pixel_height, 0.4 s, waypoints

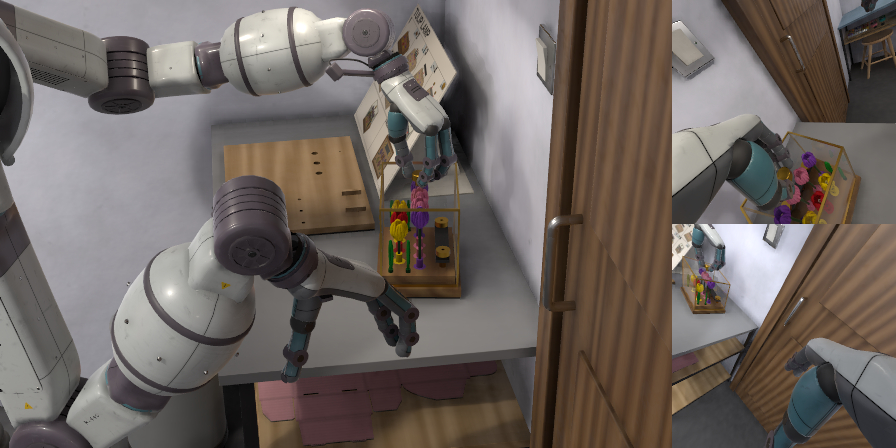R -15 810 1117, 0 100 0, 91 0 42, 119, tips 21 -13 152, 30 130 154, 6 130 155. L 114 870 1719, 1 100 0, -78 1 63, 16, tips 21 -38 153, 34 -74 154, 9 -75 154. Base. Camera 1068, -2 49 87, 100 3 0

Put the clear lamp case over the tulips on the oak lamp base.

R344352257 L418167206500500500504t500503500i500497500m500497500 B500500500
